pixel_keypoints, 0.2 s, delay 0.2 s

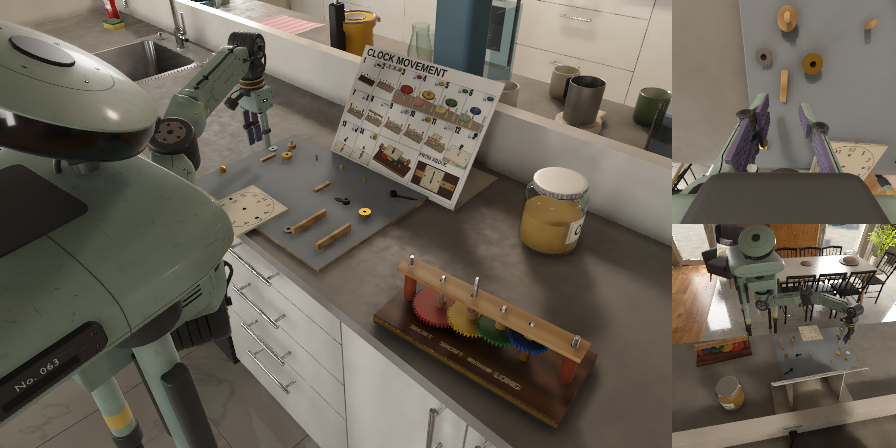R -201 -227 1383, 5 80 60, 72 39 -57, 38. Base. Camera 719, -5 -80 -60

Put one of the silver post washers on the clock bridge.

R418309500 B561543486
